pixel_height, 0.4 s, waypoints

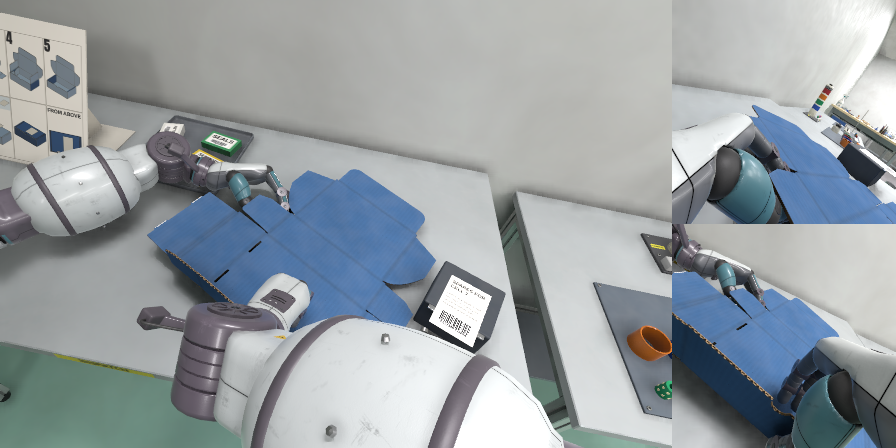R -29 545 252, -2 100 6, 46 -5 89, 41, tips 21 27 153, 30 88 154, 6 88 154. L -55 566 515, 62 43 -66, -76 10 -64, 6, tips 21 -45 153, 30 -71 155, 6 -71 154. Base. Camera 599, 9 74 67, 99 -13 0

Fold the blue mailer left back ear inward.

R273329031490499499533t500482500i500519500m500518500 L276216032500500501500t500500501i500500500m500500500 B500500500
